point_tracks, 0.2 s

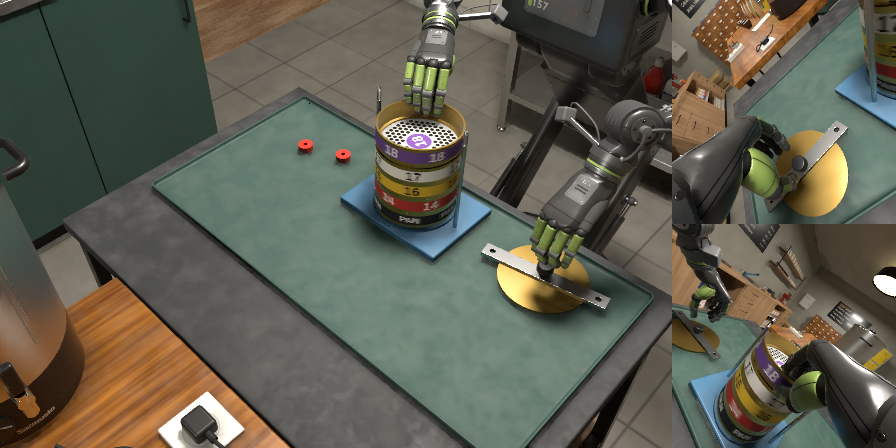R 175 -205 1214, -9 95 30, -22 27 -94, 0, tips 16 41 123, 21 55 125, 3 52 125, -12 55 121, -27 66 109. L 349 34 1100, 3 71 70, 78 -45 42, 34, tips 15 -22 124, 21 -71 125, 4 -71 125, -13 -72 122, -27 -74 109. Camera 899, -3 -71 -70
0: (442.7, 37.6, 1.179)
1: (434.0, 106.7, 1.224)
2: (433.1, 108.0, 1.205)
3: (0.016, 0.041, 0.123)
4: (0.021, 0.055, 0.125)
5: (0.003, 0.052, 0.125)
6: (-0.012, 0.055, 0.121)
7: (-0.027, 0.066, 0.109)
10: (567.6, 188.5, 1.016)
11: (563.0, 236.6, 1.111)
12: (541.3, 252.2, 1.088)
13: (0.015, -0.022, 0.124)
14: (0.021, -0.071, 0.125)
15: (0.004, -0.071, 0.125)
16: (-0.013, -0.072, 0.122)
17: (-0.027, -0.074, 0.109)

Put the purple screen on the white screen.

0: (442.2, 37.2, 1.177)
1: (433.9, 106.1, 1.225)
2: (432.9, 107.7, 1.206)
3: (0.015, 0.058, 0.116)
4: (0.020, 0.044, 0.120)
5: (0.004, 0.046, 0.122)
6: (-0.012, 0.053, 0.120)
10: (567.7, 188.4, 1.016)
11: (563.2, 236.6, 1.111)
12: (541.4, 252.3, 1.088)
16: (-0.013, -0.071, 0.121)
